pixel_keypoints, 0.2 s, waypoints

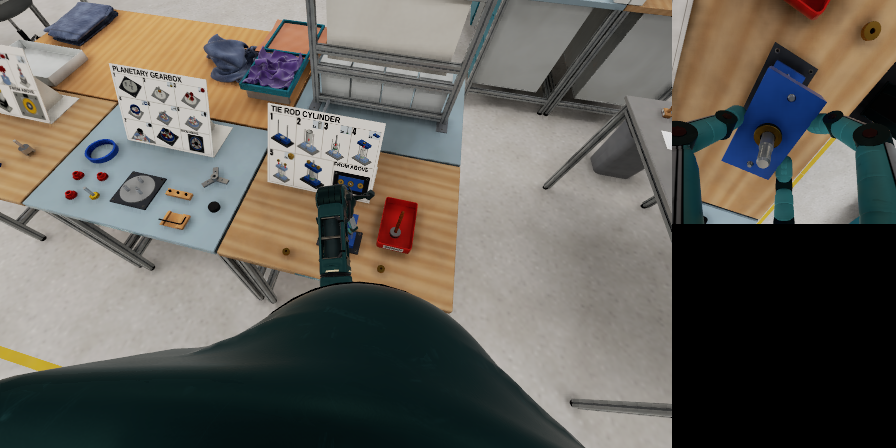R 9 -2 892, 0 49 87, -25 84 -48, 60, tips 0 -50 152, 29 16 150, -28 16 150. Base. Camera 1720, 0 -50 -87

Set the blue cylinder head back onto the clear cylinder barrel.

R502466501504485497500511505t500536489i492479495m509478494 B500500500
